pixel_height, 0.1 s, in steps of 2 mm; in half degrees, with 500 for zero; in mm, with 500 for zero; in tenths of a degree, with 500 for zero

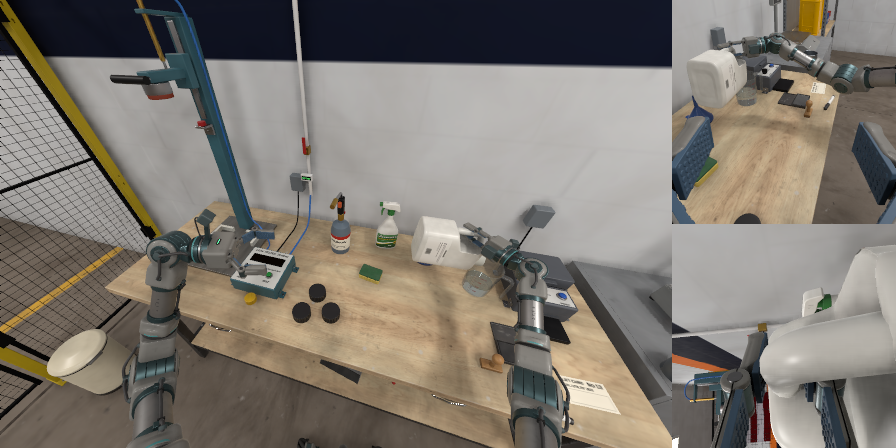R 478 537 619, -47 1 88, -5 100 -4, 23. L -151 377 361, 100 9 5, 4 4 -100, 96. Base. Camera 1720, 0 63 77, 100 0 0

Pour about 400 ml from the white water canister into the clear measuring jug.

R467228594501500503477 L269250672500500500500 B500500500
